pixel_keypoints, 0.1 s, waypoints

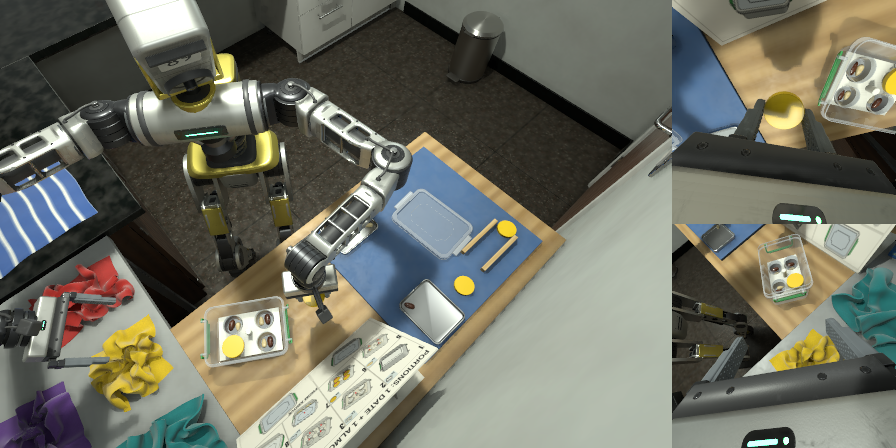R -477 219 747, 70 22 68, 16 88 -45, 110. L -53 165 844, 1 45 89, -99 15 -6, 52. Base. Camera 960, -1 -45 -89

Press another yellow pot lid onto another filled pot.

R197655499274610500266705500 L463590490455618490480610492 B500500500
